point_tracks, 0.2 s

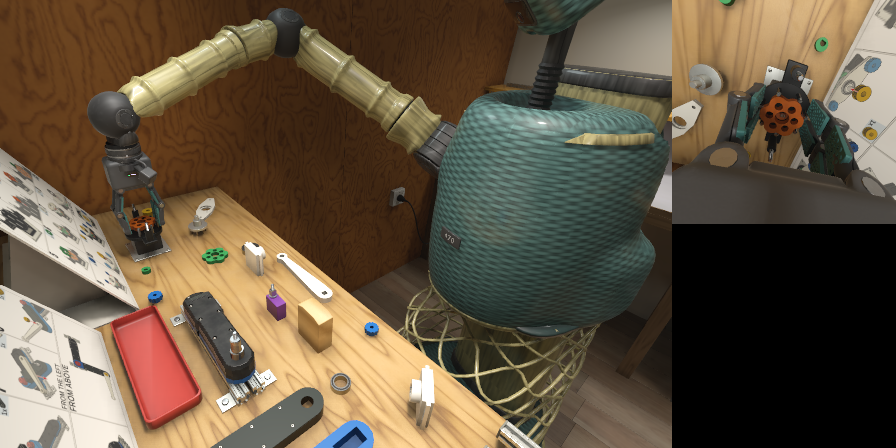R -440 -11 800, -5 86 50, -77 29 -57, 57. Base. Camera 485, 4 -87 -49
0: (127.6, 168.2, 0.740)
1: (158.5, 213.5, 0.822)
2: (121.7, 223.0, 0.778)
base: (0.000, 0.000, 0.000)

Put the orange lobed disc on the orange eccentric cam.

0: (127.6, 169.3, 0.740)
1: (156.2, 215.1, 0.820)
2: (124.1, 223.5, 0.781)
